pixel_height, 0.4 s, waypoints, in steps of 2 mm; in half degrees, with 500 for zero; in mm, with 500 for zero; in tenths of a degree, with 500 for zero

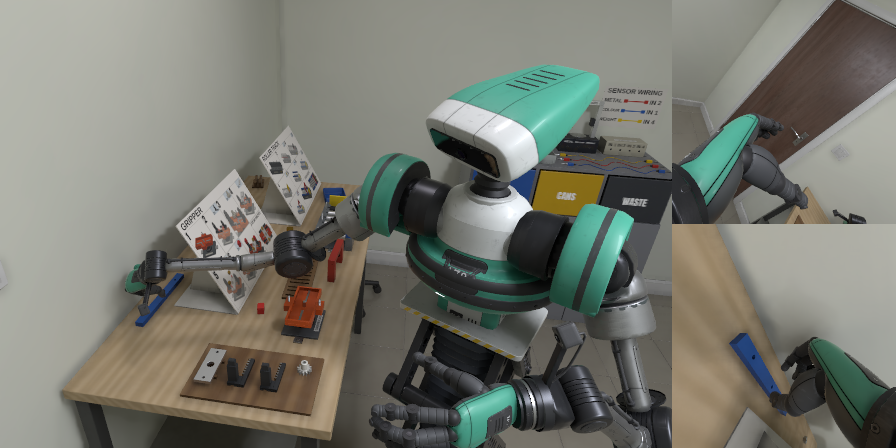R -489 800 1068, 15 79 60, -99 9 14, 22, tips 15 21 125, 15 73 125, 6 43 74, -10 41 66, -21 40 59. L 99 460 434, -84 10 54, 54 2 84, 96, tips 15 12 123, 21 -106 124, 4 -106 125, -13 -107 122, -28 -104 102. Base. Camera 1686, 1 47 88, 100 -3 0

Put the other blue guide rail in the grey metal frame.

R156286446500500500499t500500500i500499500m500500500r500500500l500499501 L402385613 B500500500
